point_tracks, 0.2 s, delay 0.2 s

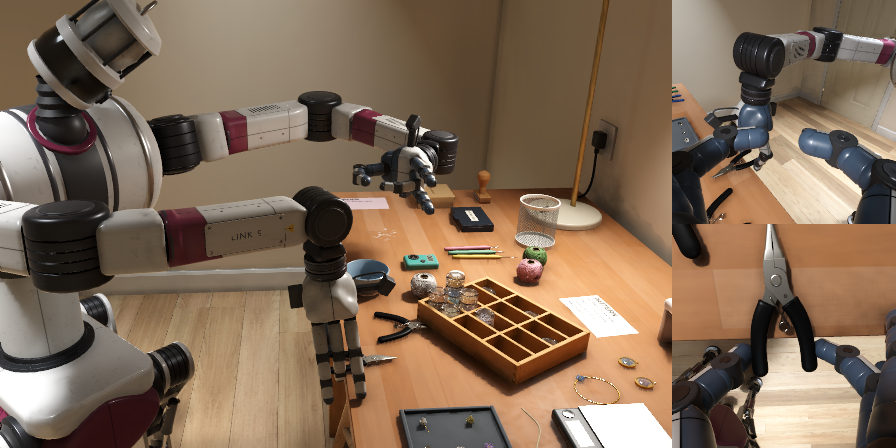R 1 204 960, 10 92 37, 13 36 -92, 46, tips 0 -33 145, 23 84 143, 0 31 146, -23 83 143. L 61 -65 1057, -59 32 -74, -81 -24 54, 21, tips 0 20 129, 23 -102 129, 0 -19 131, -23 -103 129. Camera 576, 0 -92 -39
0: (327.5, 287.9, 0.915)
1: (332.7, 346.7, 0.991)
2: (338.5, 370.9, 0.930)
3: (0.000, -0.033, 0.145)
4: (0.023, 0.084, 0.143)
5: (0.000, 0.031, 0.146)
6: (-0.023, 0.083, 0.143)
10: (408.2, 166.0, 1.146)
11: (361.5, 181.5, 1.068)
12: (382.3, 186.5, 1.046)
13: (0.000, 0.020, 0.129)
14: (0.023, -0.102, 0.129)
15: (0.000, -0.019, 0.131)
16: (-0.023, -0.103, 0.129)

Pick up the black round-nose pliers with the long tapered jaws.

0: (328.3, 281.8, 0.913)
1: (334.2, 343.8, 0.981)
2: (338.7, 362.3, 0.934)
3: (0.000, -0.027, 0.144)
4: (0.023, 0.081, 0.144)
5: (0.000, 0.021, 0.145)
6: (-0.023, 0.079, 0.145)
10: (408.1, 165.8, 1.146)
11: (361.3, 181.3, 1.068)
12: (382.2, 186.4, 1.046)
